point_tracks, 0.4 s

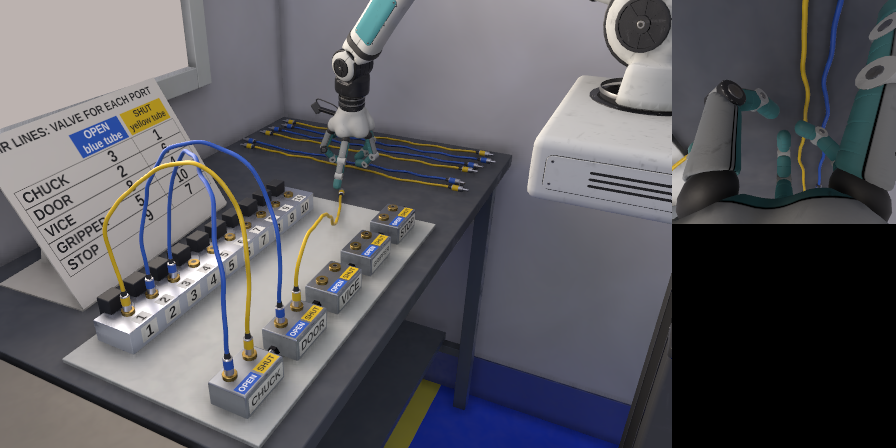R 35 -146 1431, 0 79 62, 100 -2 3, 28, tips 0 -22 132, 113 -36 129, 13 18 133, -13 18 133, -113 -37 129. Base. Camera 1442, -1 -88 -47
0: (350.5, 116.9, 1.357)
1: (339.5, 162.1, 1.431)
2: (359.5, 161.7, 1.432)
3: (0.000, -0.022, 0.132)
4: (0.113, -0.036, 0.129)
5: (0.013, 0.018, 0.133)
6: (-0.013, 0.018, 0.133)
7: (-0.113, -0.037, 0.129)
base: (0.000, 0.000, 0.000)

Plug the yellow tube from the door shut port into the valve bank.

0: (347.6, 118.9, 1.290)
1: (336.8, 168.9, 1.354)
2: (357.9, 168.3, 1.356)
4: (0.113, -0.037, 0.129)
5: (0.012, 0.017, 0.133)
7: (-0.113, -0.036, 0.129)
